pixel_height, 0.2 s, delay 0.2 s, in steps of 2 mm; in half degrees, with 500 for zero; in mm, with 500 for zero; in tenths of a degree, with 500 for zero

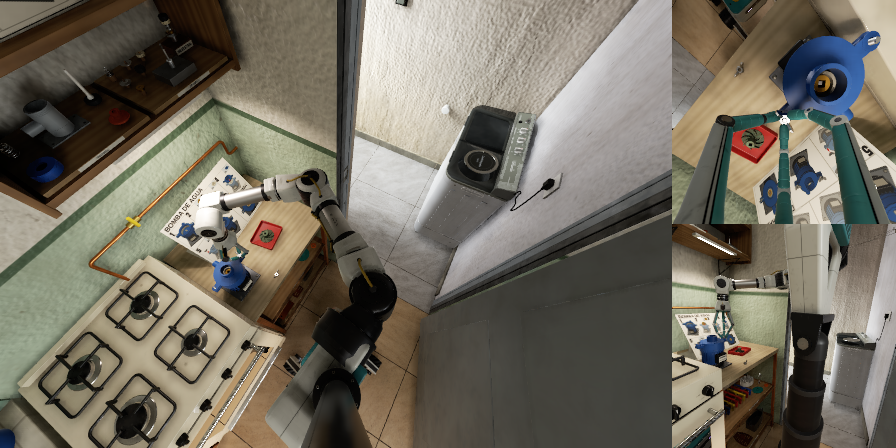R -408 1020 375, 0 100 0, -97 0 24, 12, tips 0 -12 199, 12 5 199, -10 6 199. Base. Camera 1981, 0 89 46, 100 0 0

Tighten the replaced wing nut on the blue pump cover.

R238254481500574500488t500514495i479492491m515489494 B500500500
